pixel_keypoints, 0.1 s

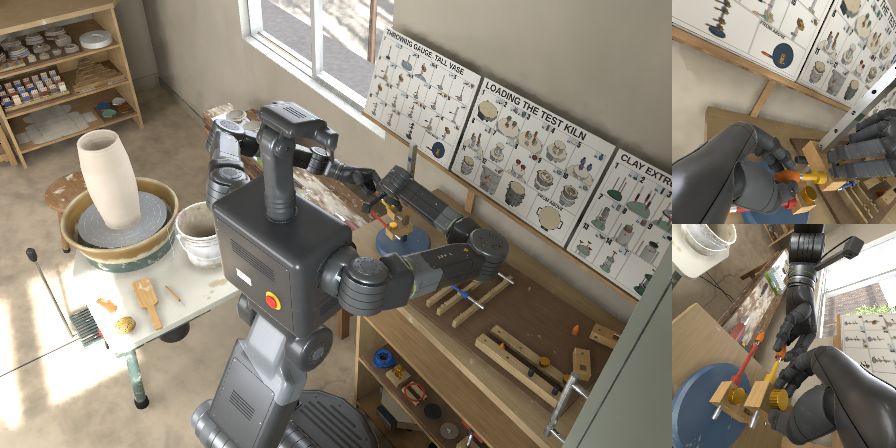R 176 -57 1737, 41 52 75, -47 -58 66, 22, tips 15 29 124, 23 67 125, 6 65 125, -10 42 56, -22 42 51. L 127 -87 1816, 49 80 -34, -85 35 -39, 8, tips 16 -35 125, 23 -59 126, 6 -57 126, -10 -43 56, -22 -41 51. Base. Camera 1315, 0 -74 -67

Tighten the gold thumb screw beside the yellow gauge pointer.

R549440493565475501551465499t500497500i500502500m500503500r500500500l500500500 L520412500537458501543455499t500491497i499504498m500505498r500500500l500500500 B500500500
